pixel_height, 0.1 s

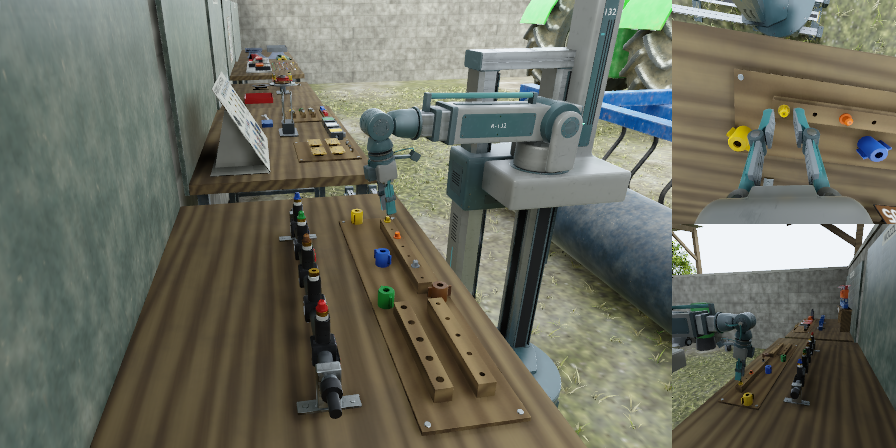R 135 488 1178, 16 98 6, 33 0 -94, 25. Camera 568, 0 41 91, 100 1 0

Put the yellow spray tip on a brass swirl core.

R387207077500500500500
